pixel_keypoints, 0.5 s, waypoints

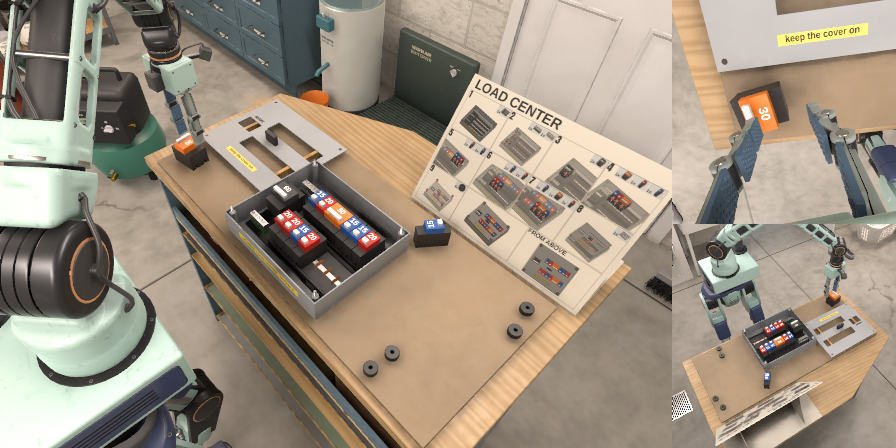R -342 -217 1064, 1 67 74, 75 48 -44, 54. Base. Camera 774, -1 -66 -75

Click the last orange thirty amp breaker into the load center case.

R339292504343351504363370504
